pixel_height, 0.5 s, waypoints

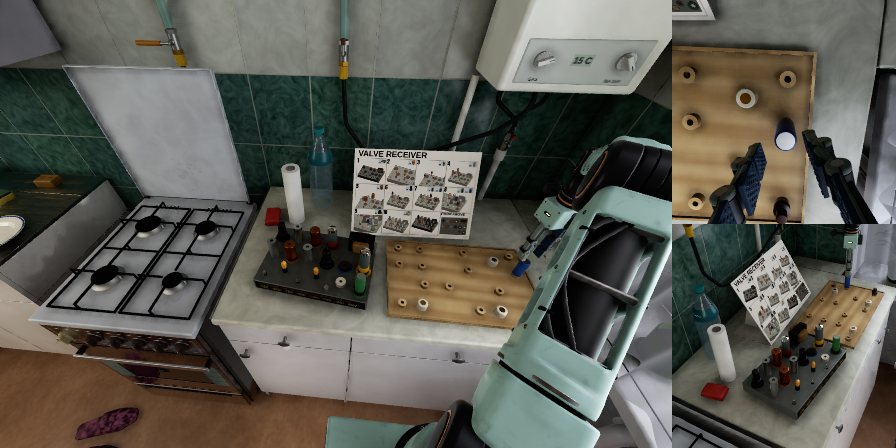R 561 591 502, -1 100 0, 98 1 20, 44. Base. Camera 713, 0 69 72, 100 0 0

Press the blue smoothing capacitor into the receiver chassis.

R530253110500500499500 B499500500
